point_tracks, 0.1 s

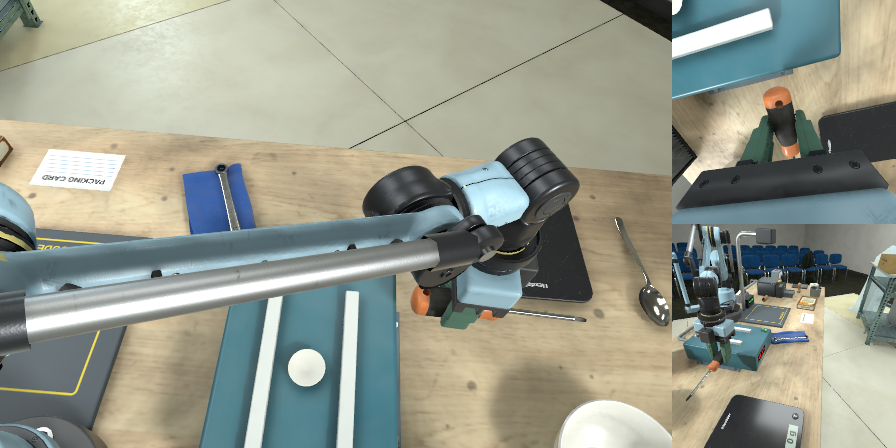R 135 88 514, -5 56 83, 12 -82 56, 33. Camera 1481, 5 -56 -83
0: (489.2, 245.7, 0.415)
1: (454.8, 323.0, 0.499)
2: (453.6, 280.2, 0.529)

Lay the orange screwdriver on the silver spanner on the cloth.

0: (446.7, 205.3, 0.425)
1: (422.8, 275.0, 0.518)
2: (418.2, 259.5, 0.529)
